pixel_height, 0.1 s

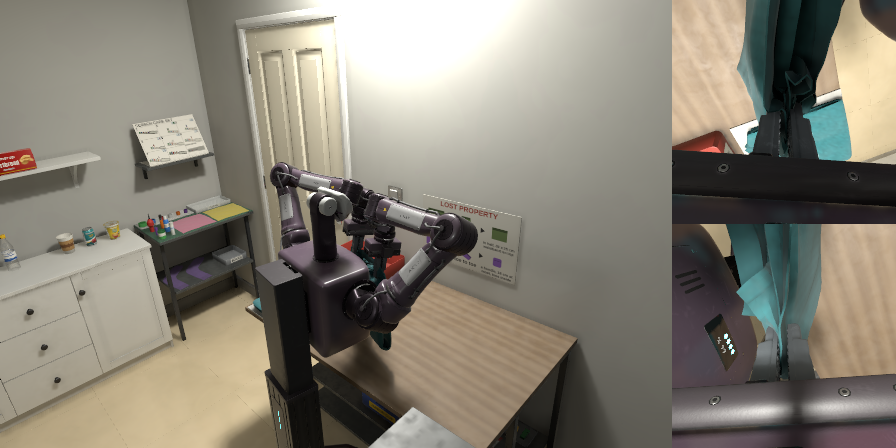R 91 718 1268, -17 98 -6, 92 18 34, 6. L 26 718 1443, -16 98 -6, -92 -17 -34, 7. Base. Camera 1100, -3 39 92, 100 7 0

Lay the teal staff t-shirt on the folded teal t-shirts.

R377273382500500500499 L355251381500500500498 B487555538
